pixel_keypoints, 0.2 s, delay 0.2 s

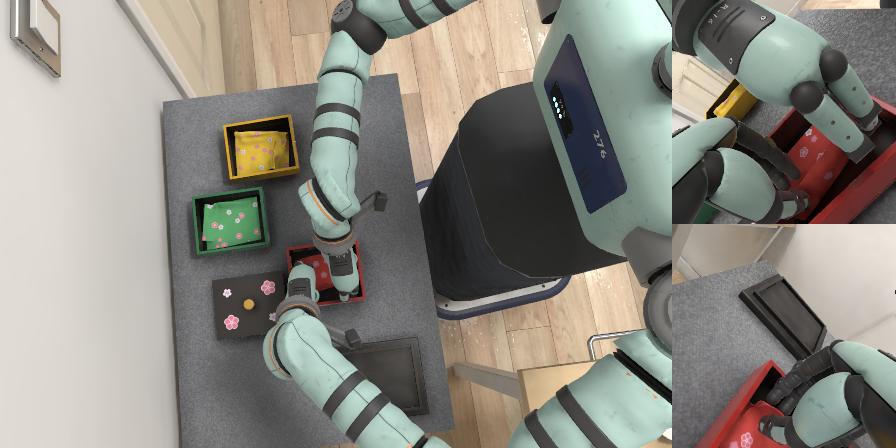R 19 93 880, 2 21 98, 13 97 -21, 10, tips 13 28 104, 18 50 106, 4 50 105. L -47 107 880, 2 21 98, 13 97 -21, 10, tips 13 -28 105, 18 -50 106, 4 -51 106. Base. Camera 918, -2 -21 -98

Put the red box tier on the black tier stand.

R511564472510561476512592475t500500500i500501500m500501500 L465578478472605480470574482t500501501i500500500m500500500 B500500500
